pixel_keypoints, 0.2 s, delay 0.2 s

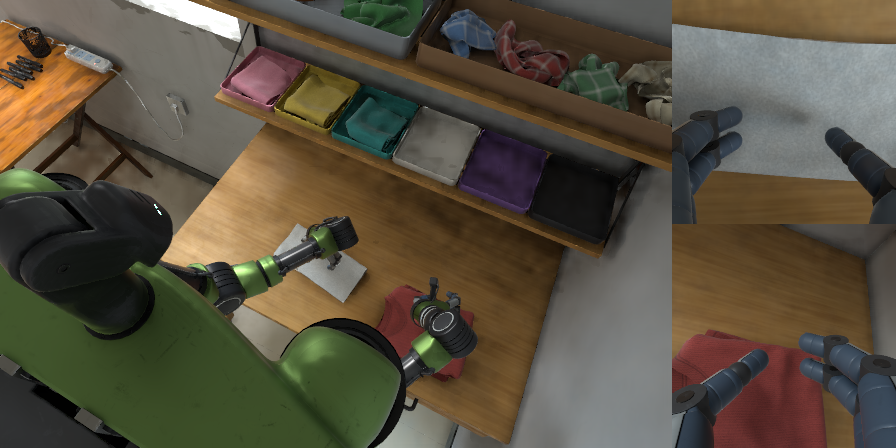R 268 191 1103, 42 -13 90, 91 4 -42, 24, tips 0 -21 146, 12 20 146, -12 20 146. L -47 101 1346, -2 50 86, -81 -51 28, 67, tips 0 43 146, 12 -41 147, -12 -42 147. Base. Camera 2017, 1 -50 -86

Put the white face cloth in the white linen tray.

R592631500592608501612611499t500500500i500501500m500500500 L483522504472537504496561502t500500500i500500500m500500500 B500500500
